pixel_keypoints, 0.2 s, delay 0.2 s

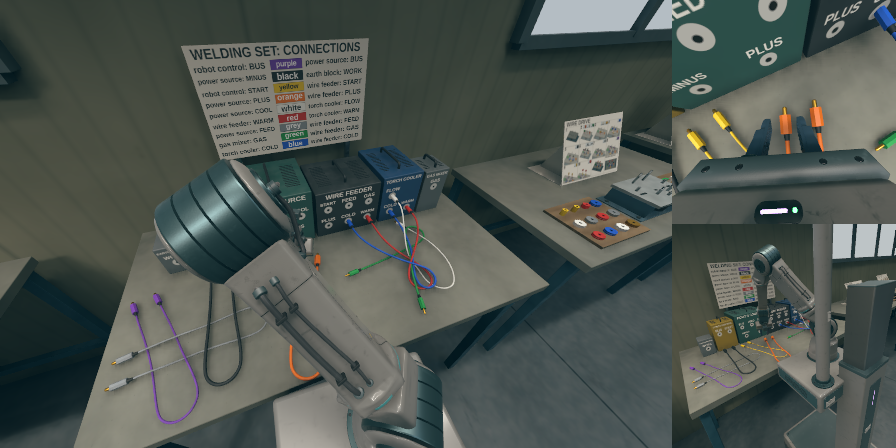R -123 97 805, 0 30 95, 100 0 0, 35. Base. Camera 680, 0 -74 -67

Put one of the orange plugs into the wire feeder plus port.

R457534512455546510471546510 B500500500
